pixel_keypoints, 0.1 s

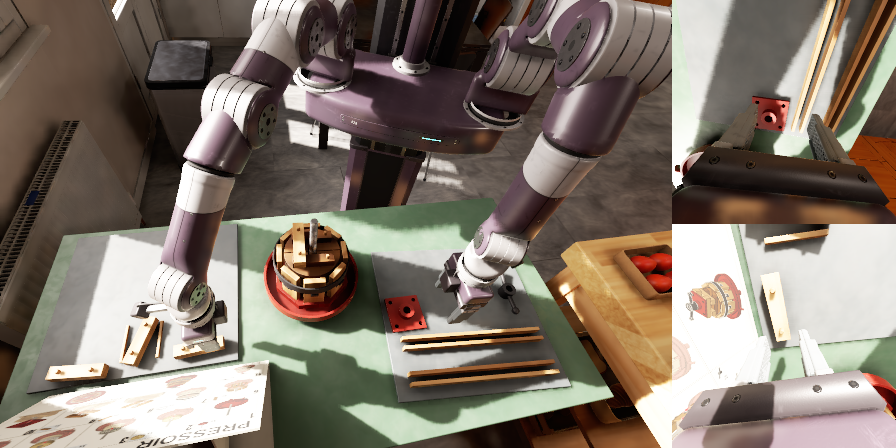R -255 225 666, -9 60 80, -25 -79 56, 42. L 241 163 693, -9 60 80, 12 80 -59, 70. Base. Camera 760, 9 -60 -80

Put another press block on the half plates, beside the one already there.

R363637527 L635573500 B500500500
